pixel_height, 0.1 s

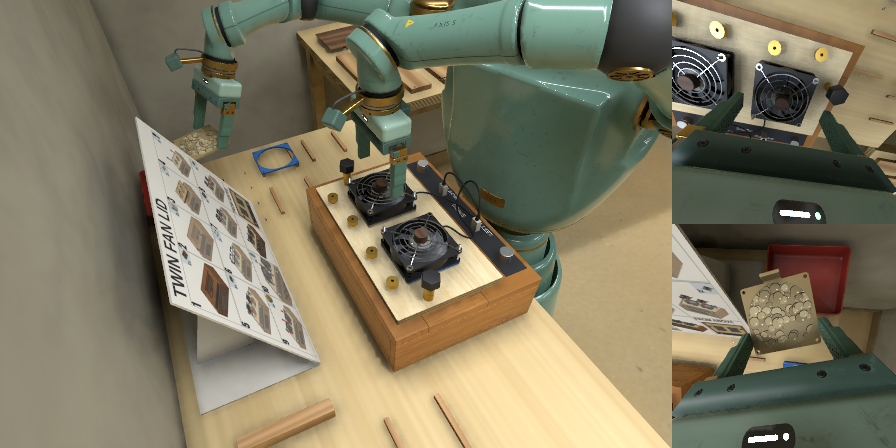R -293 512 785, -31 91 -27, -64 1 77, 91. L 42 473 587, 0 100 0, -40 0 92, 107. Base. Camera 660, -5 71 70, 100 6 0

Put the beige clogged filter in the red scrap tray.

R186144127500521501490 L378169188500500500500 B500500500
